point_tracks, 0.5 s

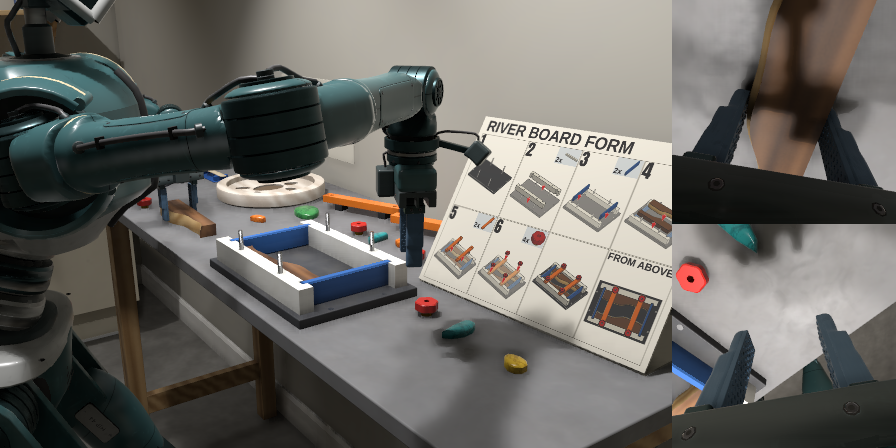R 99 34 957, 2 96 29, 4 29 -96, 50. L -349 -25 1612, 3 96 29, 86 -18 49, 54. Base. Camera 456, -2 -96 -29
0: (410.7, 160.0, 0.922)
1: (406.2, 240.7, 0.990)
2: (413.7, 257.9, 0.923)
10: (173.6, 158.9, 1.577)
11: (194.4, 209.0, 1.630)
12: (162.6, 214.5, 1.594)
base: (0.000, 0.000, 0.000)

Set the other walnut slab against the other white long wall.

10: (172.6, 136.9, 1.559)
11: (191.5, 188.6, 1.609)
12: (163.8, 193.0, 1.578)
